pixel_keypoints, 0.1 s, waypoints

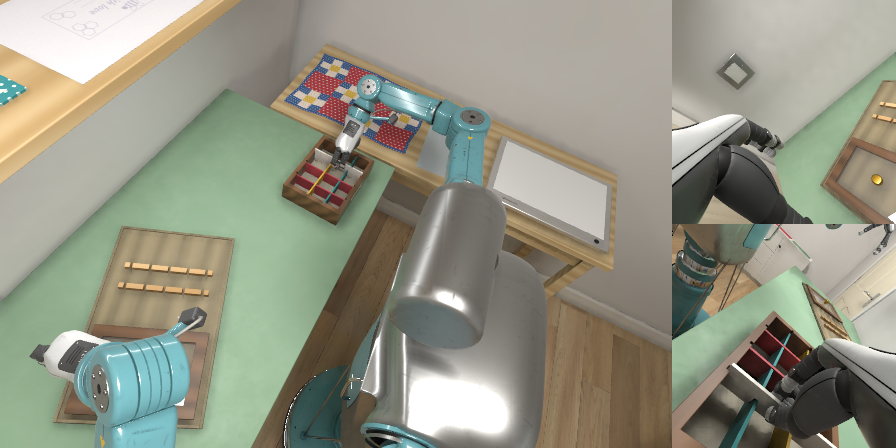R 16 -172 1234, -22 58 78, -48 63 -61, 0, tips 15 38 124, 22 52 125, 4 53 125. L -307 196 561, -19 55 81, 92 38 -4, 96, tips 15 12 123, 21 -106 124, 4 -106 125. Base. Camera 1779, 19 -55 -81

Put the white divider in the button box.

R515365503506407505502415501t502510497i499494498m500497499 B500499500
